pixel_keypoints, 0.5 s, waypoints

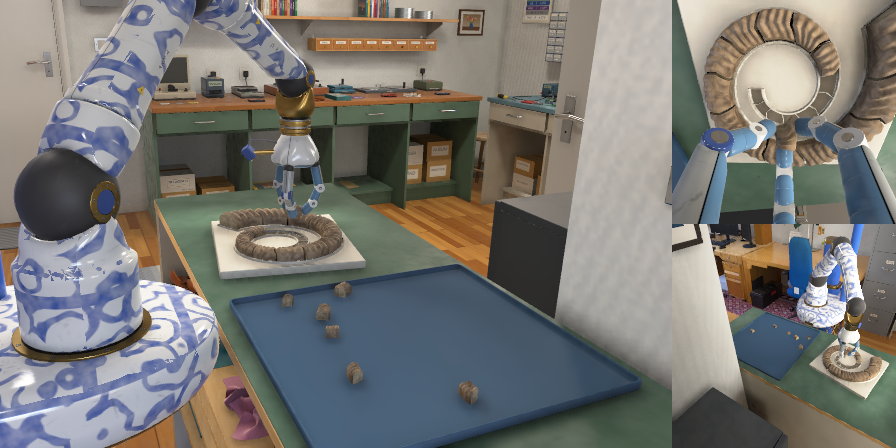R -80 -32 1195, -2 95 32, 25 -30 92, 22, tips 0 -18 147, 18 10 147, -16 9 146. Base. Camera 441, 2 -95 -32

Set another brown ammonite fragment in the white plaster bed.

R436385538434473544439468531t500504498i494495497m503499499 B500500500
